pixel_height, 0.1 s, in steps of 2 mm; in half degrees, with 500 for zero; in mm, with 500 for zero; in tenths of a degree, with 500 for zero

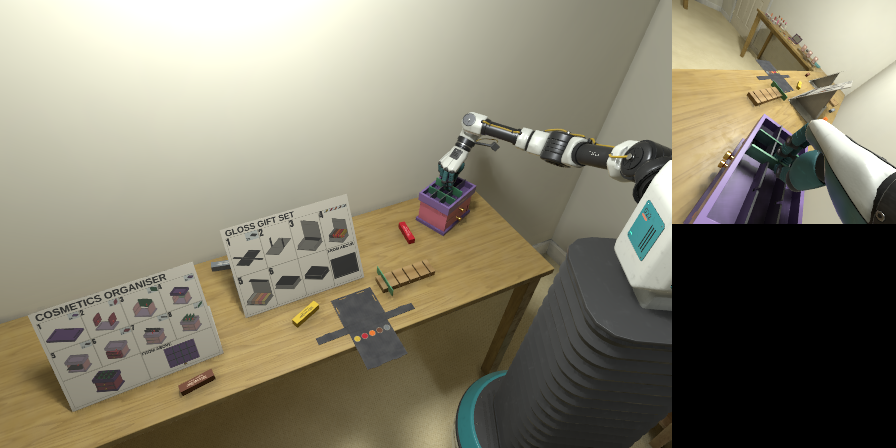R 401 1039 1279, -7 100 -7, -70 -10 -71, 0, tips 16 40 124, 24 53 126, 7 53 125, -10 43 56, -22 41 51. Base. Camera 1981, -1 69 72, 100 2 0

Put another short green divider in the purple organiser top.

R449184470500500500500t502514495i498493497m499493496r500500500l501500500
